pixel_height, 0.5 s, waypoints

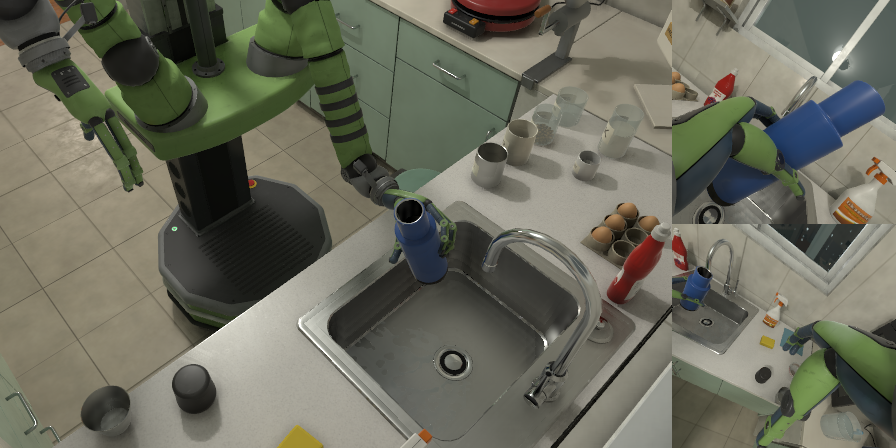R -339 592 643, 0 100 0, 67 0 -74, 118, tips 15 -28 141, 23 110 144, 6 110 144. L 160 870 679, 3 23 -97, -95 30 4, 77, tips 15 4 146, 22 -87 144, 6 -87 144. Camera 1046, 0 76 65, 100 -1 0

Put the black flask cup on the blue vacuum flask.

R110162447500500500500 L380261183480510529485t502472503i499527495m500514496
